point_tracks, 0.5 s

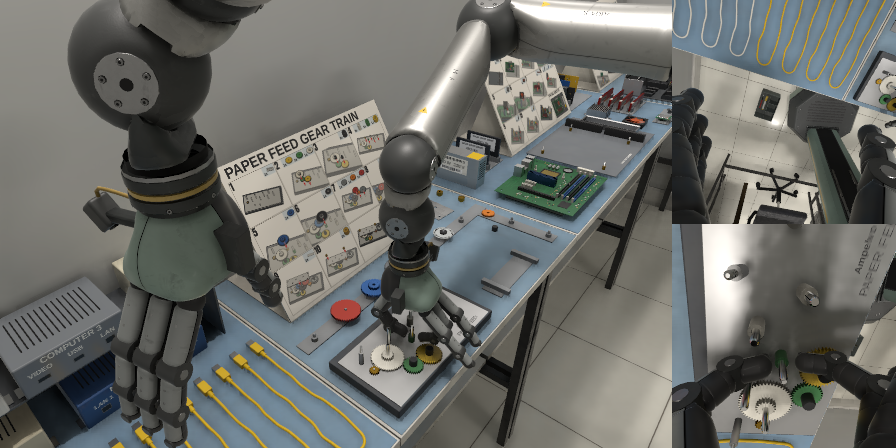R 126 185 792, 12 85 52, 87 16 -46, 17, tips 0 -19 129, 23 94 135, 0 16 131, -23 97 134. L -99 103 409, 5 83 55, 49 -50 71, 126, tips 0 76 145, 23 -74 147, 0 -74 147, -23 -74 147. Base. Camera 1426, -5 -83 -55
0: (409.0, 278.7, 0.729)
1: (401.4, 333.6, 0.800)
2: (423.0, 339.6, 0.783)
3: (0.000, -0.019, 0.129)
4: (0.023, 0.094, 0.135)
5: (0.000, 0.016, 0.131)
6: (-0.023, 0.097, 0.134)
10: (185.8, 227.1, 0.343)
11: (268.7, 293.0, 0.461)
12: (151.3, 412.6, 0.357)
13: (0.000, 0.076, 0.145)
14: (0.023, -0.074, 0.147)
15: (0.000, -0.074, 0.147)
16: (-0.023, -0.074, 0.147)
base: (0.000, 0.000, 0.000)

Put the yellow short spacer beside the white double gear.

0: (409.3, 267.5, 0.718)
1: (401.8, 324.2, 0.789)
2: (423.3, 330.1, 0.772)
3: (0.000, -0.018, 0.129)
4: (0.023, 0.102, 0.130)
6: (-0.023, 0.102, 0.129)
